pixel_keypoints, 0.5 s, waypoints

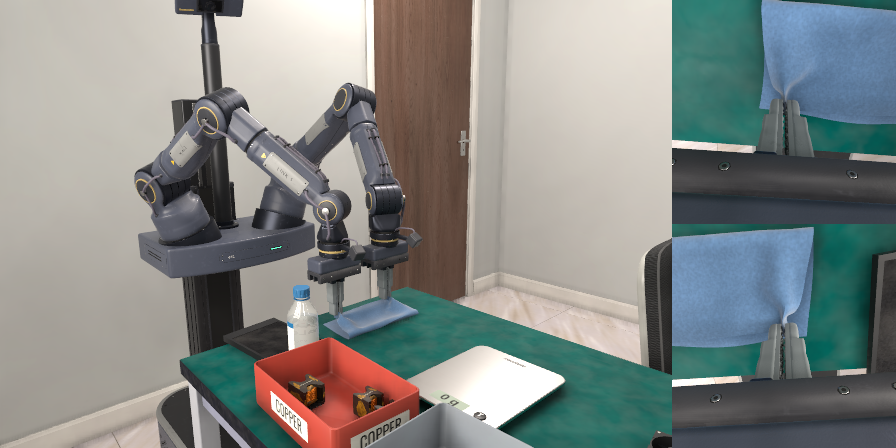R 0 184 1055, 3 98 20, -78 15 -60, 2. L 116 163 1145, 3 98 21, -79 15 -60, 2. Camera 431, -3 -98 -20

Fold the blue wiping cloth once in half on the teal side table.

R493557516501631519489637513 L544539513539614510550609515
